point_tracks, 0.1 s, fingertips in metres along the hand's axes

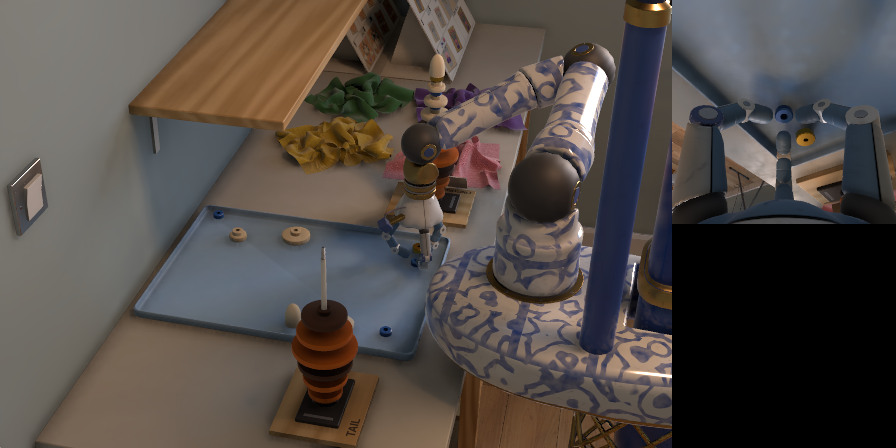R 156 67 2072, 1 85 53, -20 -52 83, 28, tips 0 -22 132, 19 11 132, -19 11 132. Base. Camera 1184, -1 -84 -54
0: (418.1, 204.8, 2.007)
1: (419.4, 264.8, 2.052)
2: (412.7, 251.0, 2.092)
3 thumb: (0.000, -0.022, 0.132)
4 index: (0.019, 0.011, 0.132)
5 middle: (-0.019, 0.011, 0.132)
base: (0.000, 0.000, 0.000)

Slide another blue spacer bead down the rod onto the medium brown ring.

0: (417.9, 207.0, 2.009)
1: (419.2, 267.1, 2.053)
2: (412.5, 253.1, 2.093)
4 index: (0.020, 0.012, 0.132)
5 middle: (-0.020, 0.011, 0.133)
